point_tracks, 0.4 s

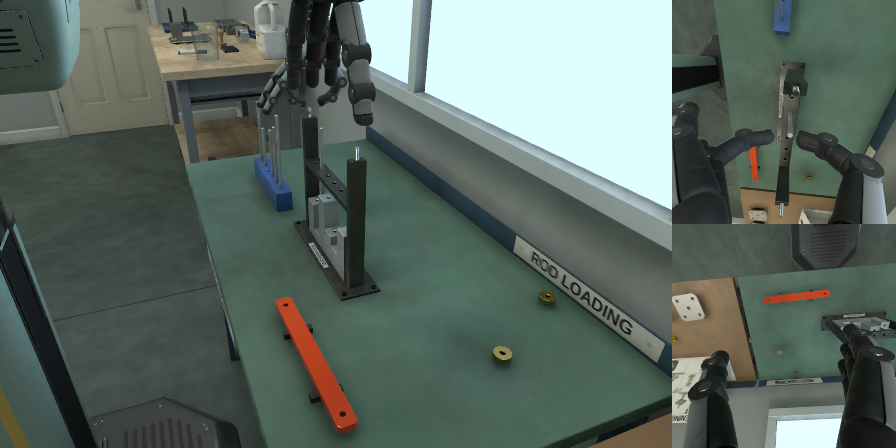R -2 -142 511, 1 87 50, -36 -46 81, 126, tips 0 -75 145, 23 74 147, 0 74 147, -23 74 147. L -48 -231 955, -4 88 48, 93 -13 33, 22, tips 0 22 129, 23 -94 136, 0 -18 130, -23 -94 136. Base. Camera 570, -1 -87 -49
0: (332.7, -42.9, 0.451)
1: (361.5, 106.4, 0.451)
2: (311.4, 72.9, 0.570)
3: (0.000, -0.075, 0.145)
4: (0.023, 0.074, 0.147)
5: (0.000, 0.074, 0.147)
6: (-0.023, 0.074, 0.147)
10: (311.6, 40.2, 0.897)
11: (320.6, 104.4, 0.962)
12: (300.1, 105.6, 0.948)
13: (0.000, 0.022, 0.129)
14: (0.023, -0.094, 0.136)
15: (0.000, -0.018, 0.130)
16: (-0.023, -0.094, 0.136)
base: (0.000, 0.000, 0.000)

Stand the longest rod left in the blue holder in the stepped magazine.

0: (332.2, -43.4, 0.452)
1: (361.0, 105.4, 0.452)
2: (311.0, 72.5, 0.571)
10: (288.5, 35.9, 0.971)
11: (297.6, 95.9, 1.035)
12: (279.1, 96.7, 1.021)
13: (0.000, 0.020, 0.129)
14: (0.023, -0.102, 0.130)
16: (-0.023, -0.102, 0.130)
